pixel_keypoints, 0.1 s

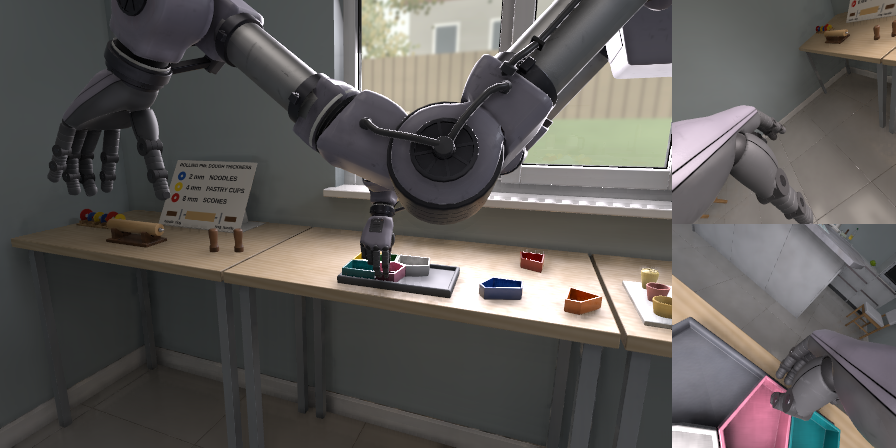R 128 119 1133, 9 92 38, -32 39 -86, 19, tips 15 30 124, 22 64 125, 5 64 125, -11 40 65, -27 38 59. L -255 -45 534, 1 97 23, 88 10 -46, 96, tips 15 12 123, 26 -105 124, 5 -106 125, -16 -106 122, -40 -102 103. Base. Camera 429, -1 -97 -23

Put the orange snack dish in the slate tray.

R547493499552551498548562498t500500500i500500500m500499500r500500501l500500500 L281292500 B500500500
